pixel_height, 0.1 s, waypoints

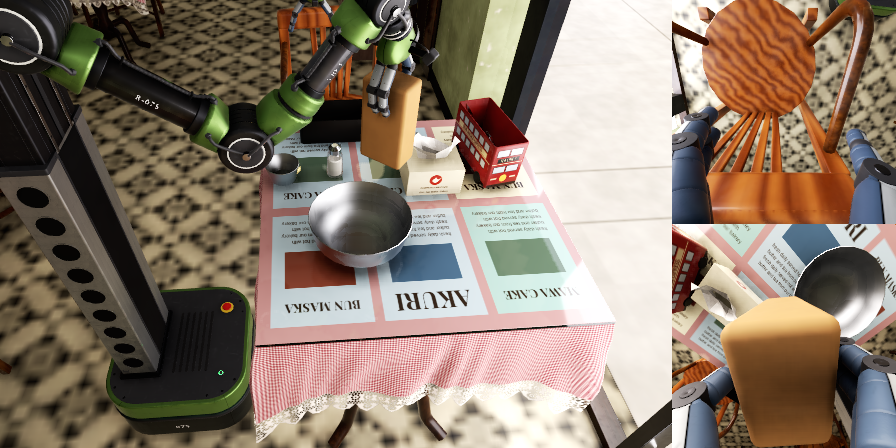R 110 522 842, 0 100 0, -58 0 -81, 57, tips 0 -36 144, 12 38 146, -12 38 147. L -78 730 1627, 0 100 0, -100 0 -8, 126, tips 0 75 145, 12 -74 147, -12 -74 147. Camera 813, 0 72 69, 100 0 0

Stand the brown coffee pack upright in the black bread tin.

R373085291500479500485t500533489i500472493m500471493 L312026084500500500500
